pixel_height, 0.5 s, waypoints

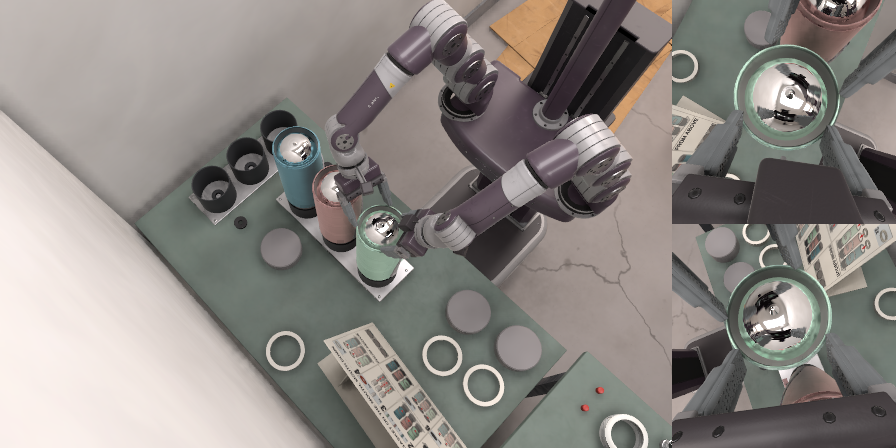R 33 1204 480, 27 87 -42, -85 0 -53, 85. L 96 1206 418, -42 87 26, 53 0 85, 85. Base. Camera 1574, -4 94 35, 100 4 0

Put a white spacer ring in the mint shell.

R367207373500500500505 L399235372500500500505 B500500500
